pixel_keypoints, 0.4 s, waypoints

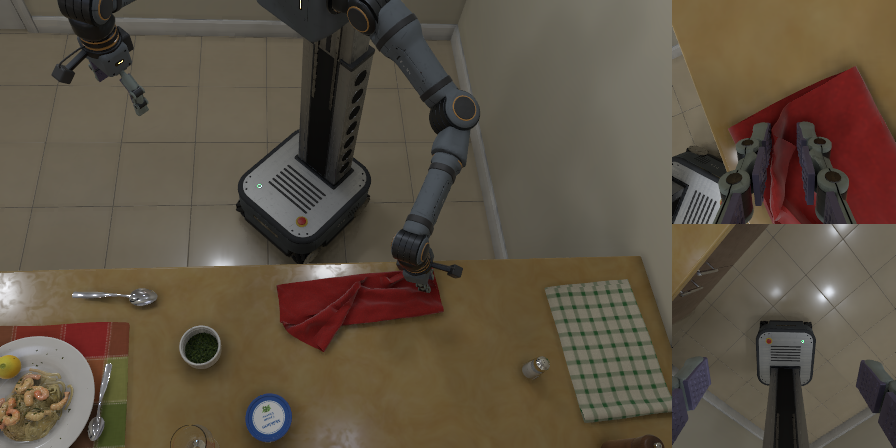R -415 -251 1091, -8 45 89, -75 -62 24, 106. L 222 141 1373, 29 41 87, -29 90 -32, 20. Camera 1295, 8 -45 -89

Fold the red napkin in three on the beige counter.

R270240500310335499265279501 L584555501591580507595557502
